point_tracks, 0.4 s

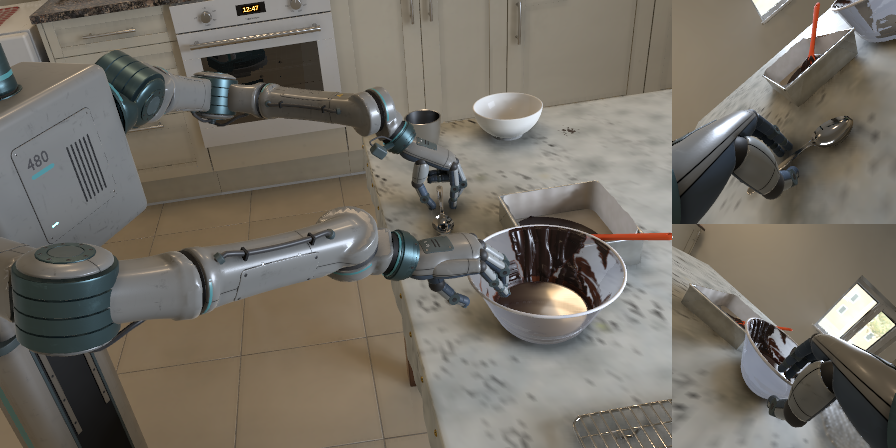R 199 91 932, 52 67 52, 83 -54 -14, 36, tips 15 22 122, 21 73 123, 4 73 123, -12 74 120, -27 75 108. L 201 -42 1268, 19 87 45, -98 12 17, 23, tips 15 -29 122, 23 -67 123, 6 -67 123, -9 -32 78, -19 -33 70. Camera 683, -13 -84 -53
0: (439.7, 230.4, 0.869)
1: (460.3, 298.4, 0.936)
2: (494.9, 277.4, 0.928)
3: (0.015, 0.022, 0.122)
4: (0.021, 0.073, 0.123)
5: (0.004, 0.073, 0.123)
6: (-0.012, 0.074, 0.120)
7: (-0.027, 0.075, 0.108)
10: (433.5, 142.2, 1.214)
11: (429.6, 202.3, 1.272)
12: (452.5, 199.4, 1.264)
13: (0.015, -0.029, 0.122)
14: (0.023, -0.067, 0.123)
15: (0.006, -0.067, 0.123)
16: (-0.009, -0.032, 0.078)
17: (-0.019, -0.033, 0.070)

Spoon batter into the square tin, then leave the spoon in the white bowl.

0: (439.8, 230.3, 0.869)
1: (463.2, 296.5, 0.935)
2: (491.9, 279.1, 0.929)
3: (0.015, 0.027, 0.121)
4: (0.021, 0.068, 0.123)
5: (0.004, 0.068, 0.123)
6: (-0.012, 0.067, 0.120)
7: (-0.027, 0.069, 0.108)
10: (433.5, 142.1, 1.213)
11: (433.1, 201.7, 1.270)
12: (448.9, 199.7, 1.265)
13: (0.016, -0.038, 0.119)
14: (0.023, -0.060, 0.122)
15: (0.006, -0.062, 0.122)
16: (-0.008, -0.031, 0.074)
17: (-0.017, -0.032, 0.067)
